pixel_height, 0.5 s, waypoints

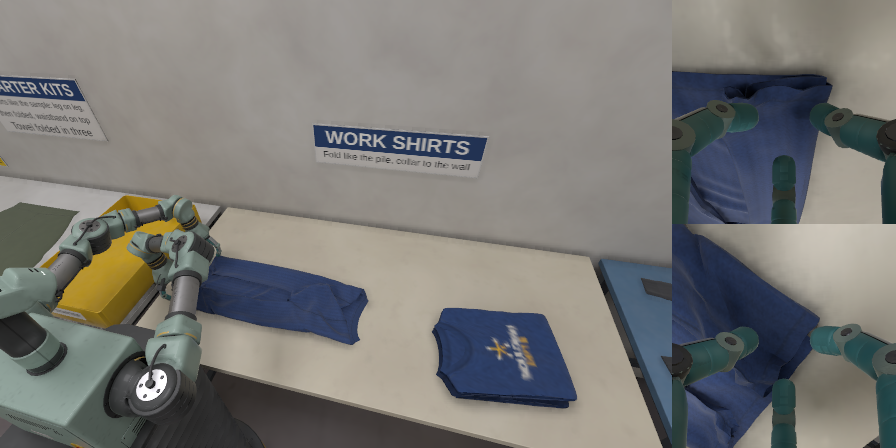R -595 983 769, 25 97 -7, -94 26 24, 42, tips 0 -29 147, 25 15 147, -25 14 147. L -547 984 959, 25 97 -7, -25 13 96, 41, tips 0 29 146, 25 -14 146, -25 -14 147. Base. Camera 1045, -3 66 75, 100 4 0

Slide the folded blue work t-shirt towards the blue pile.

R191296019500500500501t500500500i500500500m500500500 L216259019500500500499t500500500i500500500m500500500 B500500500
